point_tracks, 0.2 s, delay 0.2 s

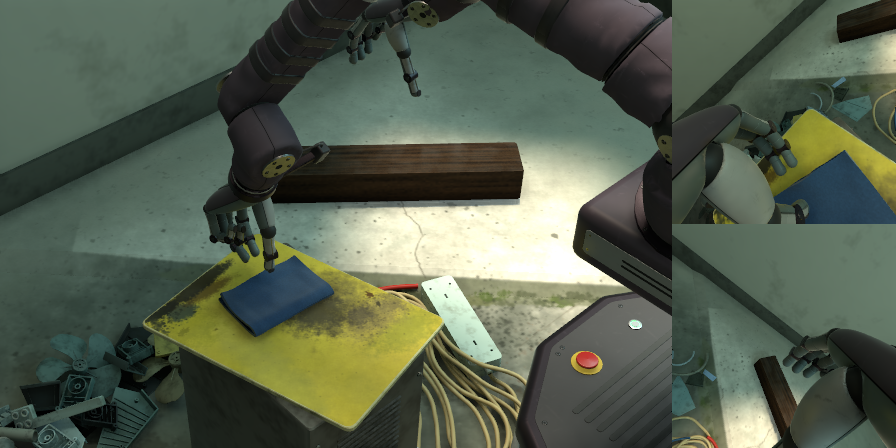R 78 -239 1765, 0 76 65, -67 -49 56, 114, tips 15 -24 137, 21 109 141, 4 109 141, -13 110 136, -28 111 118. L -111 47 1607, 14 85 50, 61 32 -72, 34, tips 15 -17 140, 24 -67 140, 6 -66 140, -9 -33 70, -22 -32 63. Camera 1524, 0 -76 -66
0: (386.6, 3.9, 1.686)
1: (414.5, 89.1, 1.727)
2: (355.5, 54.1, 1.803)
3: (0.015, -0.024, 0.137)
4: (0.021, 0.109, 0.141)
5: (0.004, 0.109, 0.141)
6: (-0.013, 0.110, 0.136)
7: (-0.028, 0.111, 0.118)
10: (242.2, 182.7, 1.547)
11: (268.4, 262.1, 1.588)
12: (247.2, 249.1, 1.627)
13: (0.015, -0.017, 0.140)
14: (0.024, -0.067, 0.140)
15: (0.006, -0.066, 0.140)
16: (-0.009, -0.033, 0.070)
17: (-0.022, -0.032, 0.063)

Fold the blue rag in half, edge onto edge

0: (386.8, 3.9, 1.686)
1: (414.6, 89.1, 1.727)
2: (355.5, 54.0, 1.802)
10: (245.5, 139.4, 1.484)
11: (262.5, 219.3, 1.544)
12: (239.6, 200.3, 1.577)
14: (0.023, -0.067, 0.140)
15: (0.006, -0.067, 0.140)
